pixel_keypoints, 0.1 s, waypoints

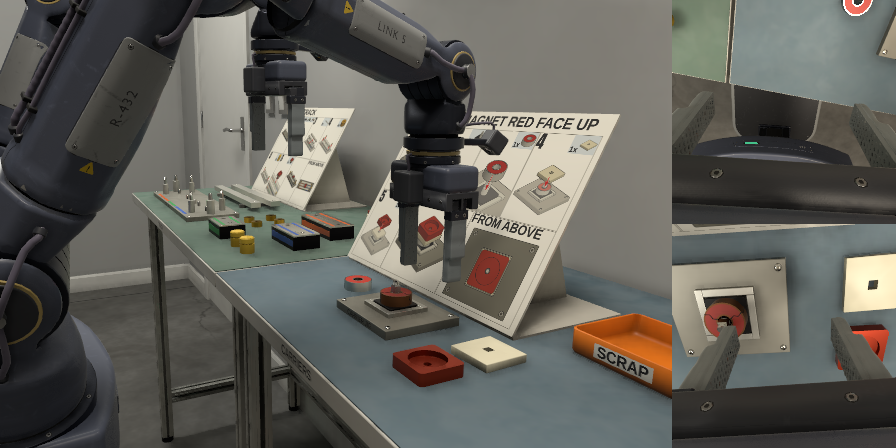R 113 47 703, 0 98 20, 48 18 -86, 74. L -91 -120 881, -1 98 20, 55 17 -82, 110. Camera 275, 1 -98 -20

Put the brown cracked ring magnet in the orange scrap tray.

R574417551551544547593571553 L438259500460385500421377500
